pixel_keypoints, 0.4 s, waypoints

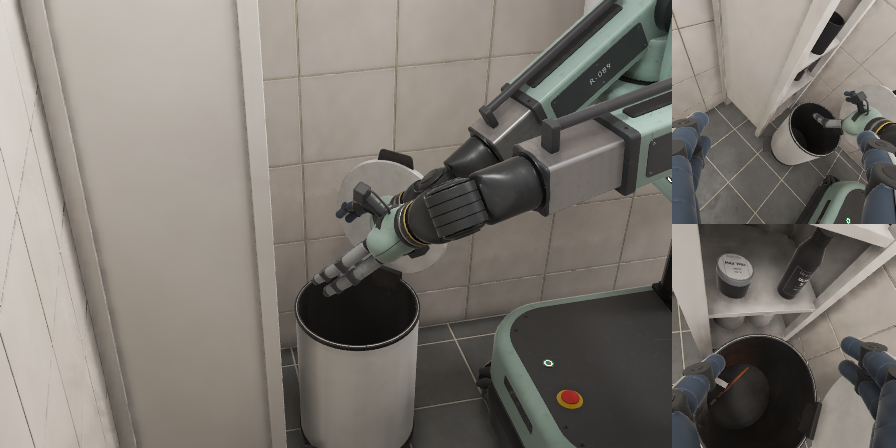R 18 33 1586, -63 36 69, 5 -87 50, 103, tips 0 -62 146, 12 58 147, -12 58 147. L 30 33 1230, -46 21 87, 58 -66 47, 126, tips 0 75 145, 12 -74 147, -12 -74 147. Camera 1448, -1 -82 -57

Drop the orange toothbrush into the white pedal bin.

R553489499507568500510484498t500503500i500499500m500500500 L564508500
